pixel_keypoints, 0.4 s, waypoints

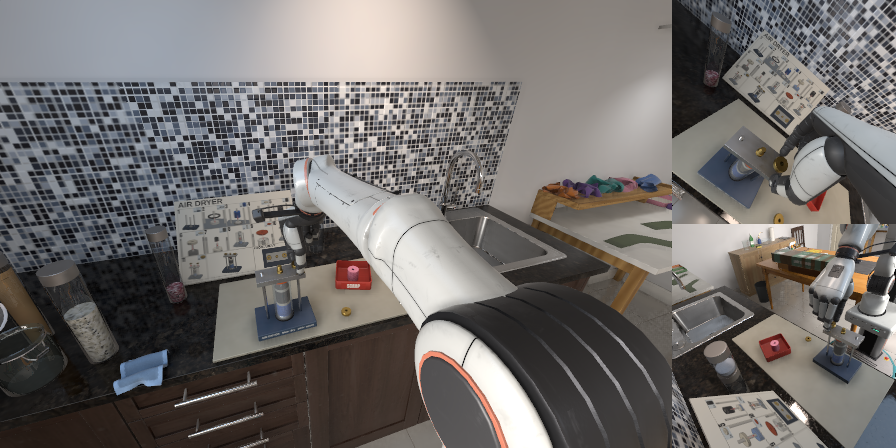R -104 98 727, 1 89 46, -40 -42 82, 21, tips 21 37 176, 22 96 178, 9 61 105, -14 57 94, -30 55 84. Camera 618, 0 -89 -46

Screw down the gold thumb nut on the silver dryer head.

R457492500464557511456549491t500500500i500499500m500500500r500501499l500500500
